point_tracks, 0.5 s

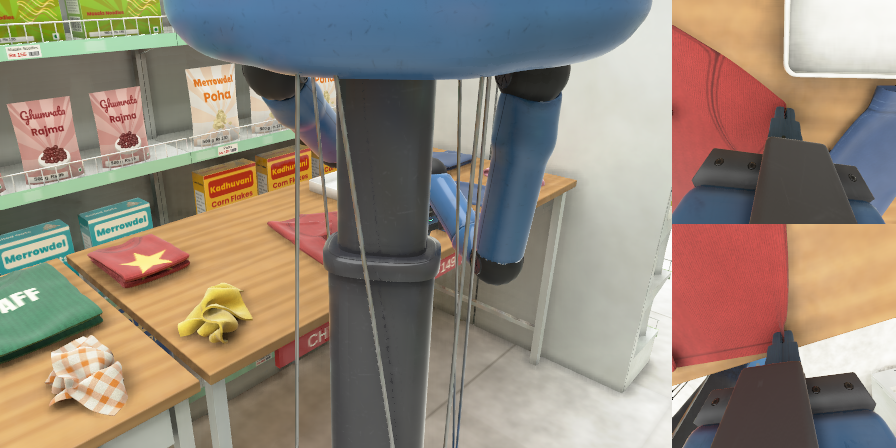R 212 74 1430, -5 87 49, 82 -24 52, 4. L 98 -52 1723, -9 85 52, 82 -24 52, 3. Base. Camera 1454, -1 -92 -40
0: (423.5, 210.5, 1.372)
1: (414.1, 253.0, 1.424)
2: (420.9, 250.5, 1.436)
10: (371.3, 171.5, 1.660)
11: (369.5, 205.5, 1.729)
12: (363.7, 207.1, 1.717)
base: (0.000, 0.000, 0.000)

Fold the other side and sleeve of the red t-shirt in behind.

0: (423.1, 210.5, 1.370)
1: (413.7, 253.0, 1.423)
2: (420.3, 250.6, 1.434)
10: (370.1, 170.8, 1.656)
11: (368.4, 204.9, 1.724)
12: (362.8, 206.5, 1.713)
